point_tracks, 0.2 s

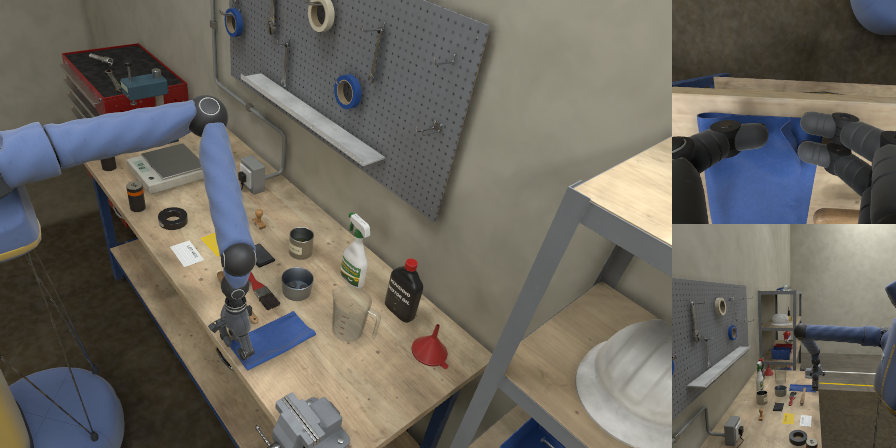R -300 375 1571, -10 79 61, -61 -53 59, 28, tips 0 -26 158, 15 24 160, -15 25 160. Camera 1298, 10 -79 -61
0: (235.2, 319.9, 1.498)
1: (239.8, 352.1, 1.557)
2: (232.0, 341.5, 1.585)
3: (0.000, -0.026, 0.158)
4: (0.015, 0.024, 0.160)
5: (-0.015, 0.025, 0.160)

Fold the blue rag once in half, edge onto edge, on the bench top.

0: (235.1, 322.2, 1.505)
1: (239.8, 354.1, 1.563)
2: (232.1, 343.5, 1.592)
